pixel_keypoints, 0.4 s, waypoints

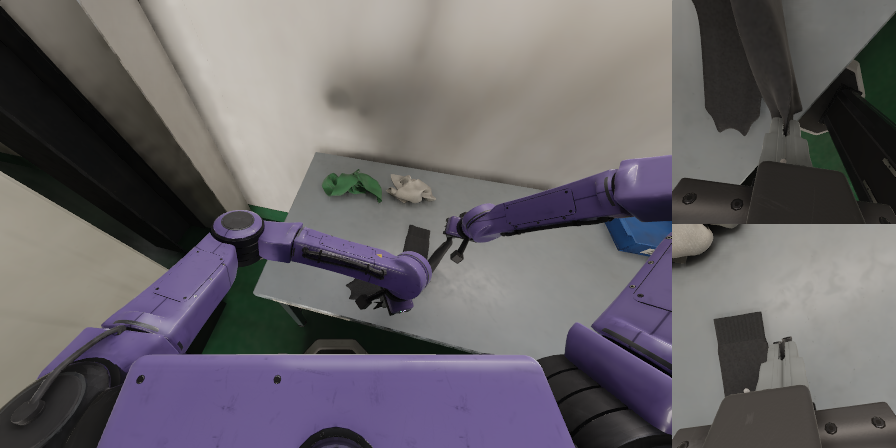R 375 30 727, 13 15 98, 95 26 -17, 4. L 139 212 613, 0 54 84, 21 82 -53, 4. Base. Head 0 57. Camera 1542, 0 -54 -84

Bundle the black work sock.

R605506613589510596599514595 L538583632534611609531595613 B500500500
